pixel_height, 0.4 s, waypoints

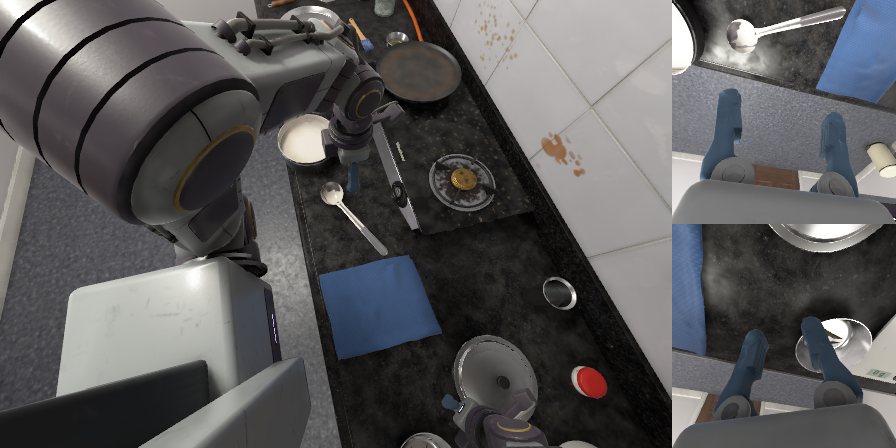R 236 594 -156, -1 100 -1, 72 0 -69, 32. L 23 428 285, 0 100 0, 23 0 -97, 72. Base. Camera 740, 0 93 36, 100 0 0

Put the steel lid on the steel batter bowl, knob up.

R511385078500506499524 L347166312500500500500 B500500500
